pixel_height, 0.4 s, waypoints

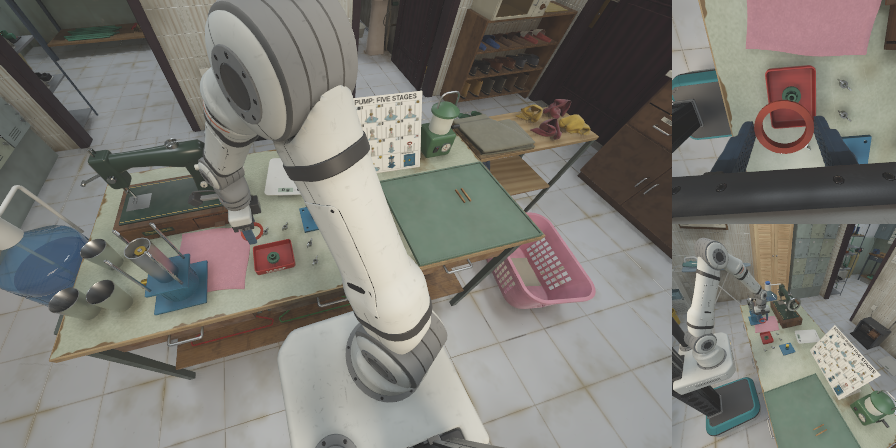R -231 594 409, 0 100 1, -26 -1 97, 60. Base. Camera 801, 0 81 58, 100 0 0

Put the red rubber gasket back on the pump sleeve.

R187223289499500500497 B500500500
